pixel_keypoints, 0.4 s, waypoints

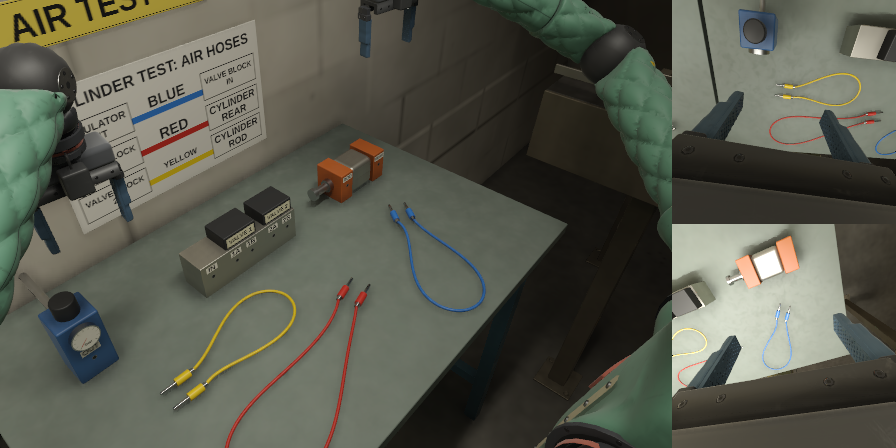R 103 -369 1058, 0 76 65, 75 -43 50, 110. L -336 4 709, 0 76 65, 75 -43 50, 91. Camera 783, 0 -76 -65

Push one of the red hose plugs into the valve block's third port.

R554140500526241500571217500 L330423598369507571319527619
